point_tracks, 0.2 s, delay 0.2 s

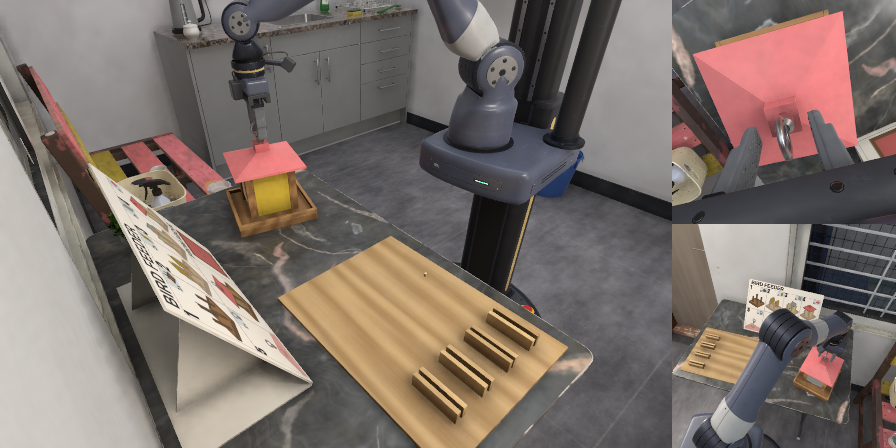R -176 -215 905, 4 82 57, 42 50 -76, 45. Base. Camera 545, -4 -82 -57
0: (249.0, 74.2, 0.837)
1: (253.8, 124.1, 0.930)
2: (261.5, 133.5, 0.880)
base: (0.000, 0.000, 0.000)

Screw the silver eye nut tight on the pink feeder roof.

0: (249.5, 74.3, 0.838)
1: (251.3, 124.9, 0.928)
2: (264.2, 133.1, 0.883)
